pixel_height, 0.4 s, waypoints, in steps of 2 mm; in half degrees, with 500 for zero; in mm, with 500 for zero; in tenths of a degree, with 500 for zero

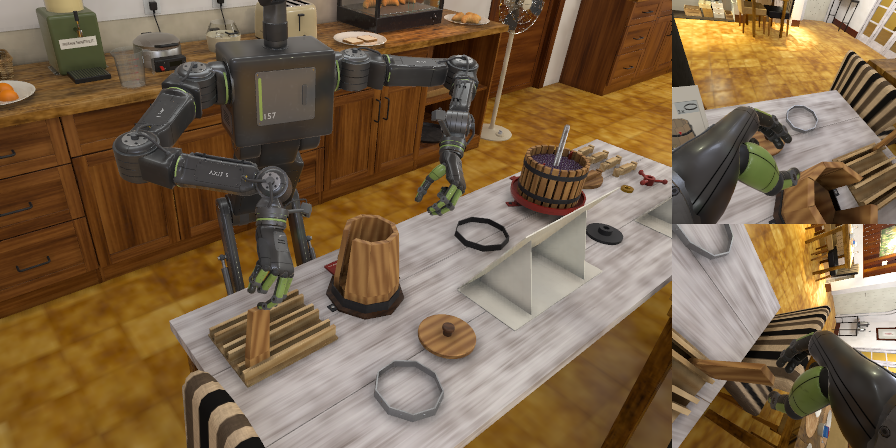R -125 704 796, -49 84 -24, 60 12 -79, 34, tips 15 22 124, 23 71 125, 6 71 125, -10 40 66, -21 39 60. L 243 647 1081, -64 71 -30, -53 -11 84, 35, tips 15 -22 124, 24 -72 125, 6 -71 125, -10 -40 66, -21 -39 60. Base. Camera 1679, 2 55 83, 100 -4 0

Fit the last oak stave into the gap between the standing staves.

R257311464499500499499t499500500i500500500m500500500r500500500l501500500 L426202516500500500499t500500500i500501500m500500500r500500500l500500500 B500500500
